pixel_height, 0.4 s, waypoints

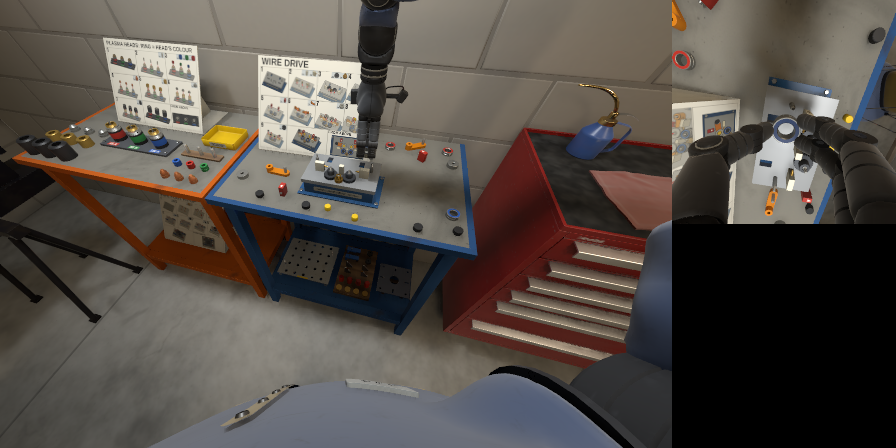R 86 398 609, 1 100 0, -13 0 -99, 28, tips 0 -25 176, 15 26 178, -15 25 177. Base. Camera 535, 0 77 63, 100 0 0

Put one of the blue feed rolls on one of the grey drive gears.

R348160121498492501485t500513495i500489497m500490497 B500500500
